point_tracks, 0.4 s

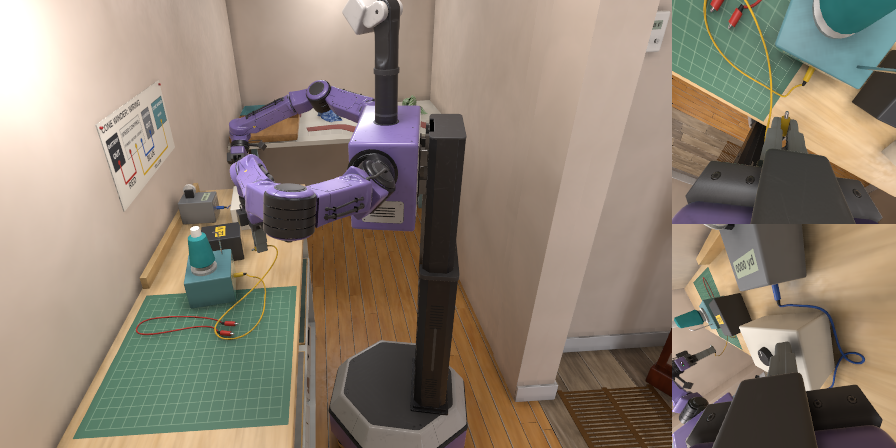R -349 -152 1636, 6 96 -26, 2 26 97, 0. L -201 58 1200, 5 87 49, -43 -42 80, 10. Base. Camera 770, -5 -87 -50
0: (239.1, 150.8, 1.667)
1: (238.5, 180.3, 1.626)
2: (239.7, 182.2, 1.646)
10: (253.4, 204.6, 1.141)
11: (258.1, 242.0, 1.212)
12: (261.5, 247.3, 1.188)
base: (0.000, 0.000, 0.000)

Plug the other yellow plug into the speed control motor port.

0: (239.1, 151.8, 1.669)
1: (238.5, 181.2, 1.628)
2: (239.7, 183.1, 1.647)
10: (265.8, 197.5, 1.226)
11: (270.5, 233.1, 1.295)
12: (271.7, 236.6, 1.277)
